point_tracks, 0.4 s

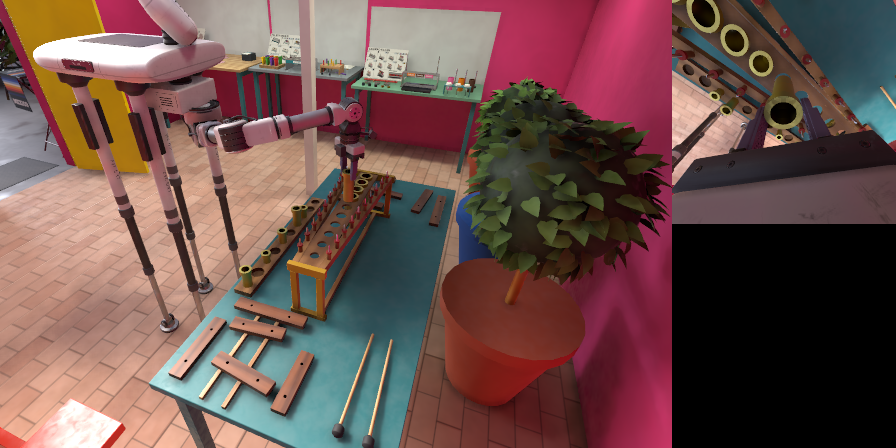R 43 -177 1262, -1 82 58, 56 48 -67, 46. Base. Camera 933, 1 -82 -58
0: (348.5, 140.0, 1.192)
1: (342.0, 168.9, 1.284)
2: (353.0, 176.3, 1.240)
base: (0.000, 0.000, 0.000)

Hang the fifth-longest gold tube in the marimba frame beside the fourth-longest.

0: (348.1, 145.6, 1.205)
1: (342.4, 174.4, 1.293)
2: (351.2, 180.5, 1.257)
